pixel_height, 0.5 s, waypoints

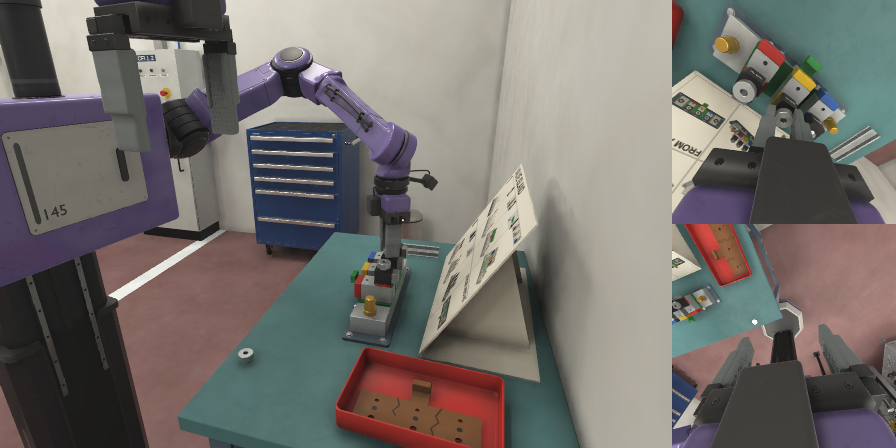R -137 44 369, 0 100 0, -47 0 -88, 94. L 105 342 766, 0 100 0, -19 0 98, 24. Base. Camera 468, -1 35 94, 100 2 0

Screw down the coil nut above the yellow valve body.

R182127424500500500500 L388247127500629500494 B500500500
